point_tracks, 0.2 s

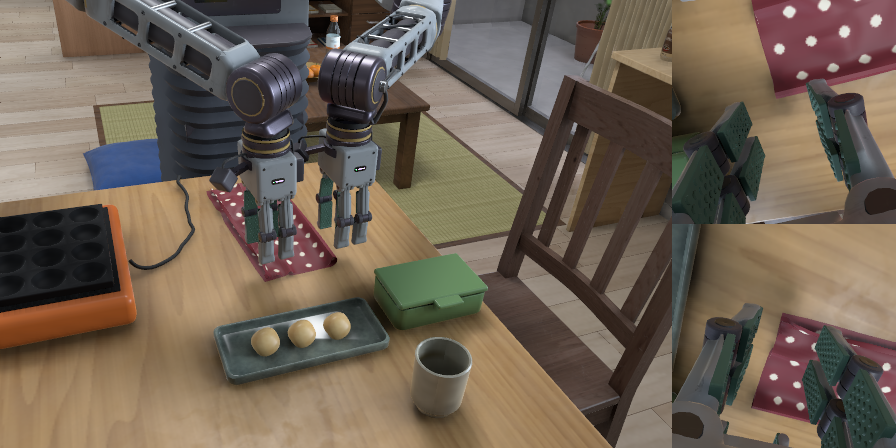R -98 22 914, -4 84 55, -44 -50 74, 45. L 9 1 960, -6 84 54, -44 -51 74, 46. Camera 589, 5 -84 -54
0: (265.7, 165.1, 0.848)
1: (276.0, 250.0, 0.890)
2: (259.9, 226.8, 0.938)
10: (345.9, 153.5, 0.895)
11: (331.2, 213.2, 0.985)
12: (350.6, 235.2, 0.935)

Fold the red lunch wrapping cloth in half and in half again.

0: (266.2, 179.5, 0.865)
1: (274.1, 258.9, 0.913)
2: (262.4, 241.7, 0.949)
10: (343.8, 166.9, 0.911)
11: (332.0, 227.4, 0.994)
12: (345.9, 243.6, 0.958)
